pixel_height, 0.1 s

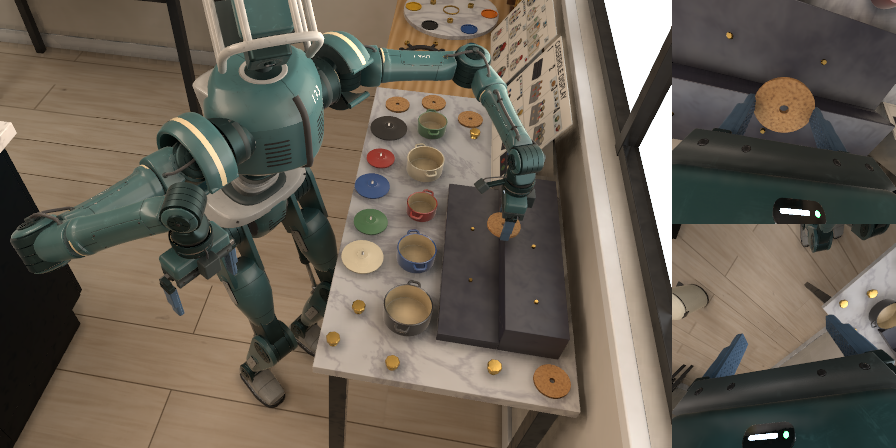R -226 866 610, 0 100 0, 68 0 73, 110. L 421 1078 954, 0 100 0, 17 0 99, 74. Base. Camera 1216, 1 75 66, 100 -1 0

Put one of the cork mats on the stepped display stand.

R204286350 L505224138500501500497 B500500500
